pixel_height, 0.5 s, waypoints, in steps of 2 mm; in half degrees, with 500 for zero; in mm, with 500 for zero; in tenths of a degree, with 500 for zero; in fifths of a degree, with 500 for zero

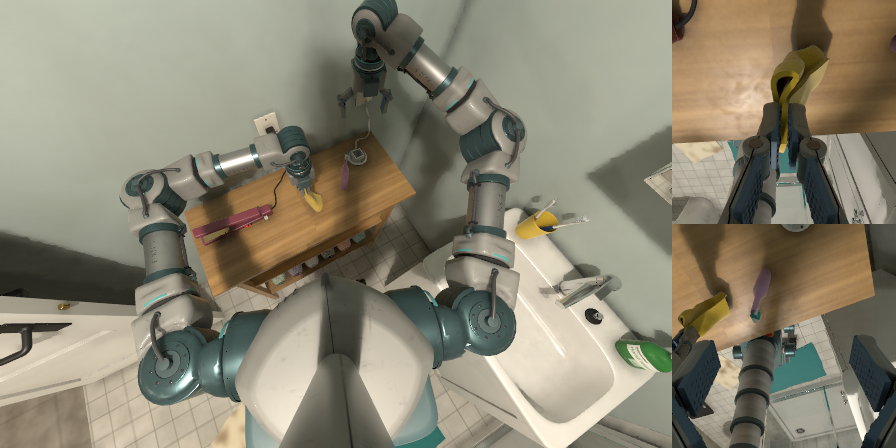R 71 512 510, 0 100 0, 99 0 14, 96. L -98 699 384, 0 100 1, 93 -1 38, 5. Base. Head -8 69. Camera 1667, 0 93 36, 100 0 0

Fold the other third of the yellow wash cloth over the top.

R362112577 L307185512499500500495 B500500500
